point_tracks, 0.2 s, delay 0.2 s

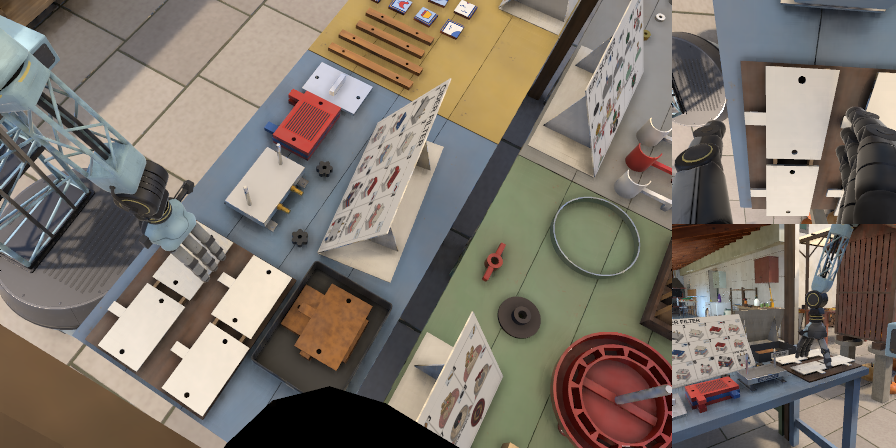R -360 50 1231, -1 42 91, 86 47 -21, 152, tips 0 -92 176, 30 91 178, 0 90 178, -30 90 178. Base. Camera 1222, 3 -41 -91
0: (164.5, 222.6, 1.122)
1: (150.0, 226.9, 1.249)
2: (209.2, 262.8, 1.212)
3: (0.000, -0.092, 0.176)
4: (0.030, 0.091, 0.178)
5: (0.000, 0.090, 0.178)
6: (-0.030, 0.090, 0.178)
base: (0.000, 0.000, 0.000)

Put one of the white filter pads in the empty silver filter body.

0: (169.3, 230.3, 1.156)
1: (154.7, 233.8, 1.283)
2: (212.5, 268.9, 1.246)
3: (0.000, -0.093, 0.176)
5: (0.000, 0.091, 0.178)
6: (-0.030, 0.091, 0.178)
